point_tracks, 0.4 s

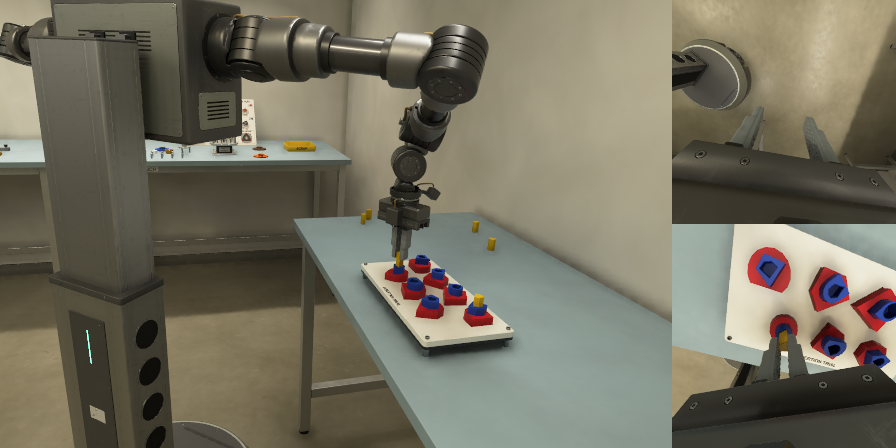R 147 67 1136, -5 95 31, 72 25 -65, 11. L -714 -187 1609, -5 95 31, -12 -31 94, 56. Base. Camera 1357, 4 -95 -31
0: (403.6, 201.6, 1.099)
1: (393.5, 250.1, 1.146)
2: (404.5, 254.0, 1.126)
10: (111.9, 128.2, 1.572)
11: (118.7, 163.1, 1.645)
12: (111.7, 167.8, 1.573)
base: (0.000, 0.000, 0.000)

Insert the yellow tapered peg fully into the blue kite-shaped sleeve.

0: (403.2, 205.8, 1.102)
1: (393.7, 254.1, 1.148)
2: (403.6, 257.7, 1.129)
10: (112.0, 128.2, 1.572)
11: (118.7, 163.2, 1.645)
12: (111.7, 167.9, 1.573)
